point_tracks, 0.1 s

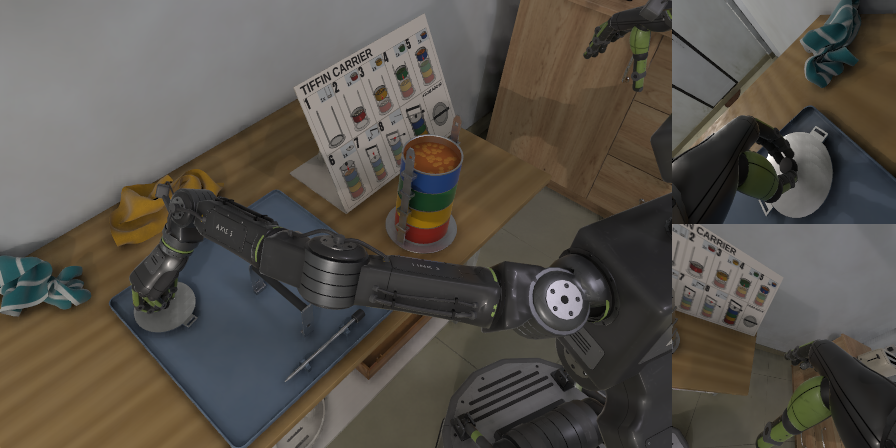R 498 -280 977, 1 67 75, -40 -68 61, 96, tips 15 -12 123, 21 106 124, 4 106 125, -13 107 122, -28 104 102. L -330 141 1037, 1 67 75, 80 -45 39, 15, tips 15 -32 124, 24 -61 125, 5 -62 125, -10 -40 57, -21 -40 52. Base. Camera 900, -1 -67 -75
0: (639.8, 1.9, 0.887)
1: (636.9, 83.7, 0.941)
2: (590.4, 51.1, 1.012)
3: (0.015, -0.012, 0.123)
4: (0.021, 0.106, 0.124)
5: (0.004, 0.106, 0.125)
6: (-0.013, 0.107, 0.122)
7: (-0.028, 0.104, 0.102)
10: (143.9, 258.4, 0.947)
11: (169.6, 292.8, 1.044)
12: (152.7, 302.0, 1.030)
13: (0.015, -0.032, 0.124)
14: (0.024, -0.061, 0.125)
15: (0.005, -0.062, 0.125)
16: (-0.010, -0.040, 0.057)
17: (-0.021, -0.040, 0.052)
base: (0.000, 0.000, 0.000)

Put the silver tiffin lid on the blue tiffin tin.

0: (640.0, 1.9, 0.887)
1: (636.9, 83.7, 0.941)
2: (590.5, 51.0, 1.012)
10: (140.5, 250.2, 0.932)
11: (163.3, 287.7, 1.026)
12: (153.4, 293.1, 1.018)
13: (0.017, -0.050, 0.118)
14: (0.022, -0.052, 0.122)
15: (0.005, -0.054, 0.121)
16: (-0.011, -0.041, 0.056)
17: (-0.021, -0.041, 0.051)
